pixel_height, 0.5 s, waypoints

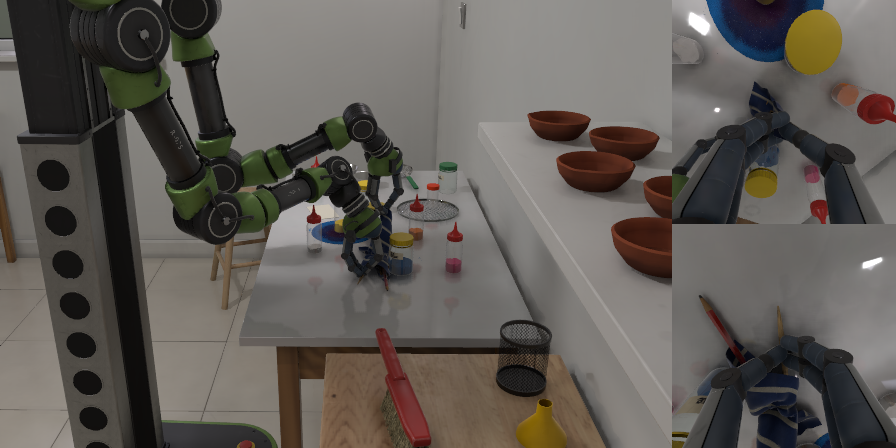R 54 709 1489, 1 100 1, -96 0 29, 0, tips 0 -5 144, 12 5 146, -12 5 145. L 115 614 1644, 0 100 0, 90 0 43, 0, tips 0 3 143, 12 -3 145, -12 -6 146. Base. Camera 728, 0 37 93, 100 1 0

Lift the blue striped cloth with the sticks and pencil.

R361271012500500501500t500502500i500498499m500498499 L383201129500499500500t500493497i500506497m500509496 B500500500
